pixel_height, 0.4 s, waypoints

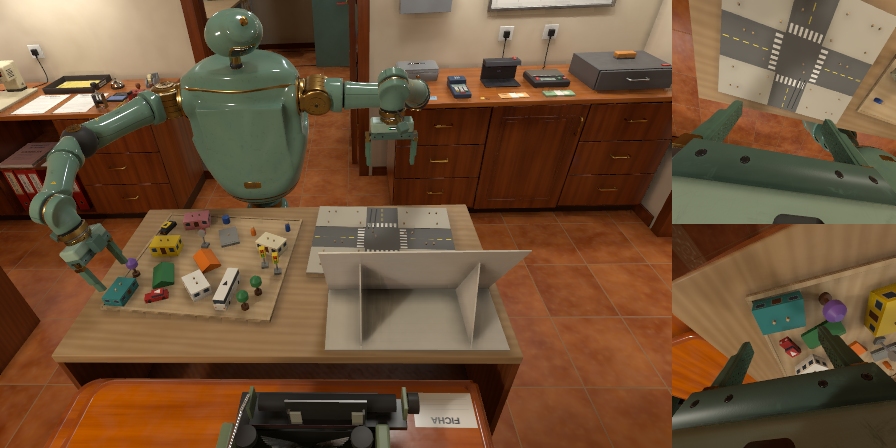R -611 720 770, 31 95 -4, 14 -1 99, 90. L 128 570 1035, 0 100 0, -100 0 2, 110. Base. Camera 812, -3 61 79, 100 4 0

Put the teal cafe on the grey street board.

R118288034 L389159243 B500500500
